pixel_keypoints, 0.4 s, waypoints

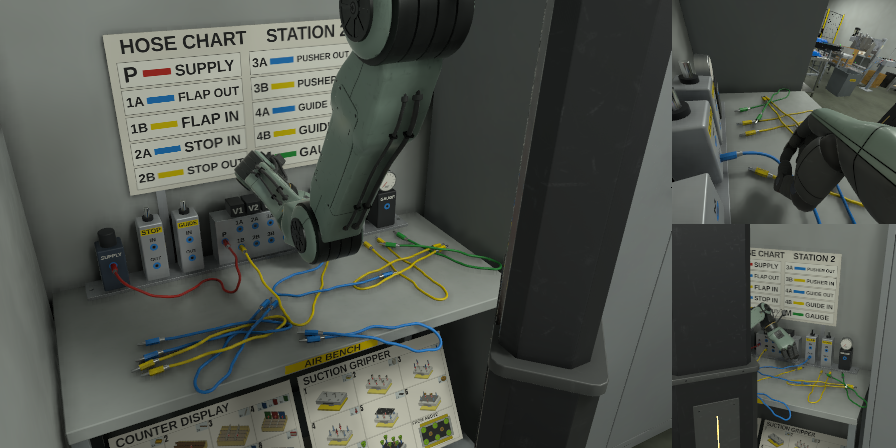R -25 39 1375, 9 65 76, 97 13 -22, 0, tips 22 47 128, 25 62 131, 8 52 83, -13 50 73. Base. Camera 733, 0 -89 -46

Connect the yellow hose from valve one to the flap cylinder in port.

R482484510484532510492535508t500502499i500498500m500500500r500499501 B500500500
